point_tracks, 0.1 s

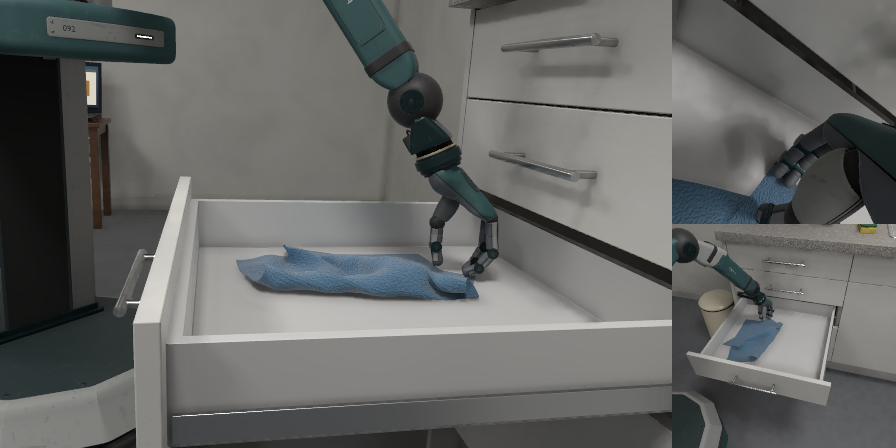R 171 54 851, -24 95 22, 96 27 -12, 28, tips 15 25 124, 21 68 126, 4 69 126. Camera 738, 5 -97 -23
0: (476.6, 180.7, 0.825)
1: (436.4, 255.7, 0.854)
2: (469.0, 264.8, 0.849)
3: (0.015, 0.025, 0.124)
4: (0.021, 0.068, 0.126)
5: (0.004, 0.069, 0.126)

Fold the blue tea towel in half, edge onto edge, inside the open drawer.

0: (475.4, 184.9, 0.827)
1: (435.5, 259.7, 0.856)
2: (467.9, 268.7, 0.850)
5: (0.004, 0.068, 0.126)
